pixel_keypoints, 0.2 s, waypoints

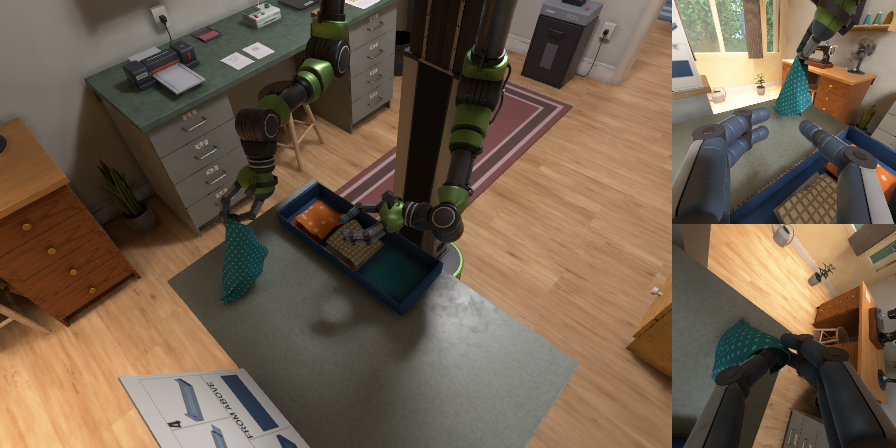R -254 -15 966, -62 73 28, -78 -54 -31, 0, tips 0 -6 146, 12 5 147, -12 3 148. L 26 8 984, -96 27 9, -15 -73 67, 32, tips 0 25 146, 12 -23 147, -12 -24 146. Base. Camera 950, -7 -64 -77

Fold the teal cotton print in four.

R433430513t500511495i500491496m500491496 L557483500t500500500i500500500m500499500 B500500500
